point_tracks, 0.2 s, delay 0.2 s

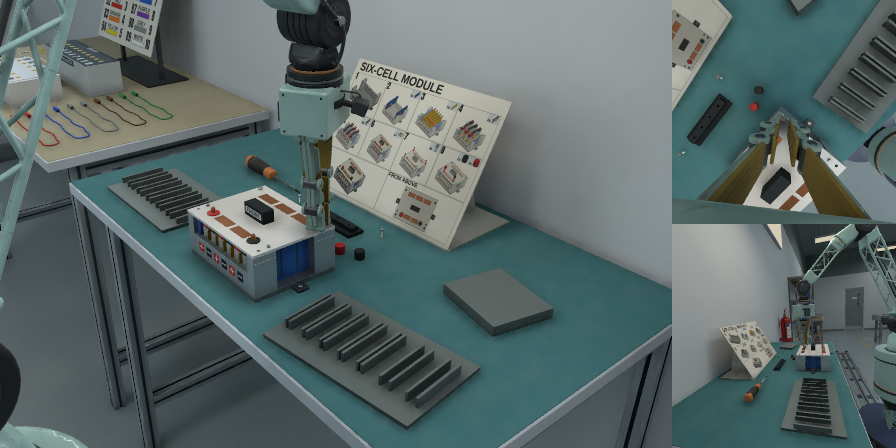R -31 -15 1223, 1 88 47, -32 45 -83, 15. Camera 668, 0 -89 -46
0: (315.7, 150.0, 1.167)
1: (320.5, 209.8, 1.238)
2: (313.6, 218.6, 1.209)

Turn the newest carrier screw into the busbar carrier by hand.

0: (330.0, 149.9, 1.168)
1: (333.3, 210.6, 1.237)
2: (327.4, 218.2, 1.211)
